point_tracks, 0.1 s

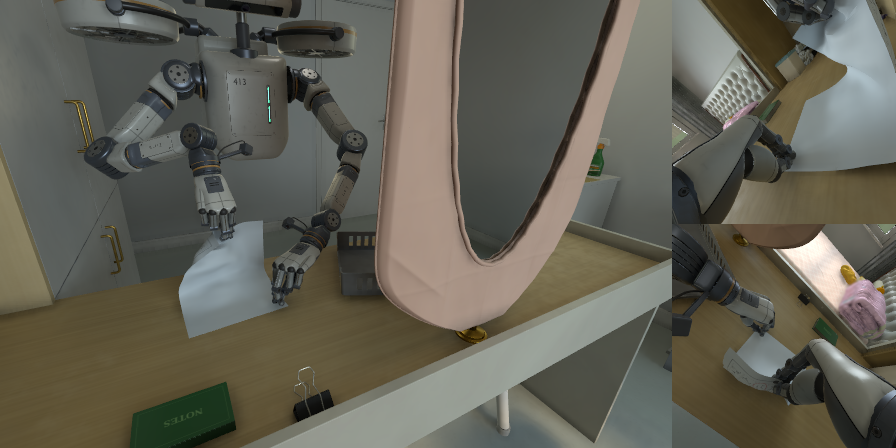R -259 22 744, -11 86 50, 55 47 -69, 0, tips 15 38 126, 25 49 125, 6 52 126, -10 43 56, -22 42 51. L -128 171 727, -22 97 0, 44 10 89, 0, tips 15 -45 123, 24 -49 125, 6 -49 125, -10 -43 56, -22 -42 51. Camera 438, 2 -93 -36
0: (221.1, 185.5, 0.685)
1: (223.1, 230.4, 0.751)
2: (225.7, 234.6, 0.737)
3: (0.015, 0.038, 0.126)
4: (0.025, 0.049, 0.125)
5: (0.006, 0.052, 0.126)
6: (-0.010, 0.043, 0.056)
7: (-0.022, 0.042, 0.051)
10: (290.6, 246.6, 0.727)
11: (281.5, 297.2, 0.736)
12: (276.2, 298.1, 0.718)
13: (0.015, -0.045, 0.123)
14: (0.024, -0.049, 0.125)
15: (0.006, -0.049, 0.125)
16: (-0.010, -0.043, 0.056)
17: (-0.022, -0.042, 0.051)

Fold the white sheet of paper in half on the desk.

0: (218.0, 185.0, 0.721)
1: (221.6, 230.9, 0.777)
2: (223.8, 234.2, 0.762)
3: (0.016, 0.055, 0.120)
4: (0.022, 0.042, 0.123)
5: (0.006, 0.044, 0.123)
6: (-0.011, 0.042, 0.056)
7: (-0.021, 0.041, 0.052)
10: (290.6, 247.7, 0.728)
11: (281.7, 298.2, 0.738)
12: (276.5, 299.2, 0.720)
13: (0.016, -0.051, 0.120)
14: (0.022, -0.042, 0.122)
15: (0.006, -0.044, 0.122)
